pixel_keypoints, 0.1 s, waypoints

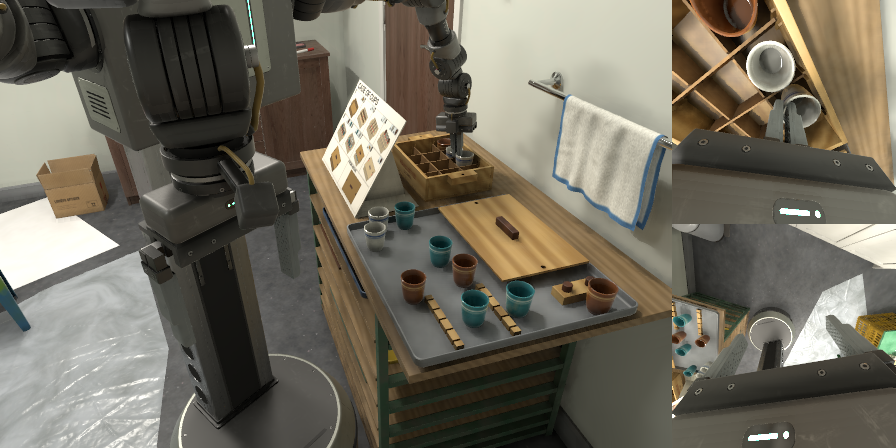R -88 65 450, 7 85 53, -70 42 -58, 110. L 375 -222 1508, 15 86 48, 85 14 -52, 5. Base. Camera 718, -7 -85 -53

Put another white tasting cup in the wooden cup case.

R379431501 L618338501621394503616393500 B500500499
